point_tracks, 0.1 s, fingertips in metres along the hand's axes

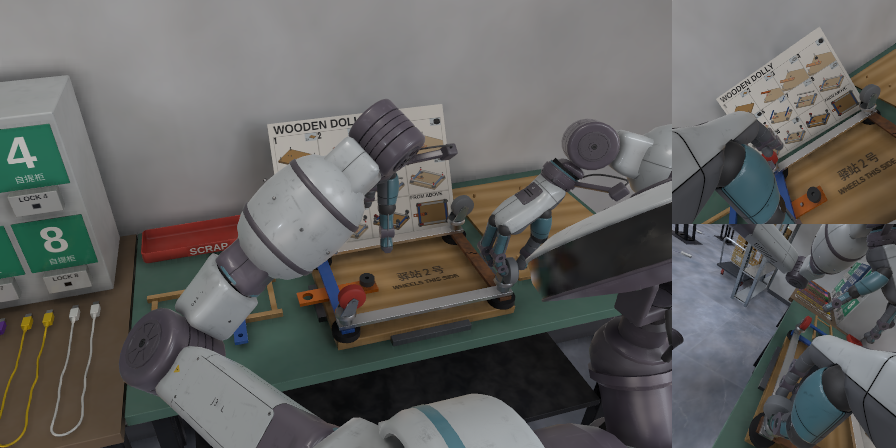R 328 73 1011, 2 82 57, -98 14 -17, 17, tips 22 38 153, 30 76 154, 5 74 155. L 69 -7 988, 3 82 57, 25 55 -80, 119, tips 21 14 152, 30 -130 154, 6 -130 154. Base. Camera 771, -3 -82 -57
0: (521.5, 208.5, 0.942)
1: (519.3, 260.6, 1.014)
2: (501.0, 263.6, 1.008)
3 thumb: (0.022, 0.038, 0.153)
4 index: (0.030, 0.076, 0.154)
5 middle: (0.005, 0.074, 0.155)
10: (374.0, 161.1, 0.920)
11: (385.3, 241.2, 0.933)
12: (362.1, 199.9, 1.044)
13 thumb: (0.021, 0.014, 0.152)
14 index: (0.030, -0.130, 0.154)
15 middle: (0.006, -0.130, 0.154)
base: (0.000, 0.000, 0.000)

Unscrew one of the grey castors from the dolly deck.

0: (522.7, 207.8, 0.942)
1: (516.6, 259.8, 1.014)
2: (506.8, 262.9, 1.008)
3 thumb: (0.023, 0.064, 0.143)
4 index: (0.030, 0.058, 0.147)
5 middle: (0.006, 0.062, 0.150)
10: (374.1, 161.1, 0.920)
11: (385.3, 241.1, 0.933)
12: (362.2, 199.9, 1.044)
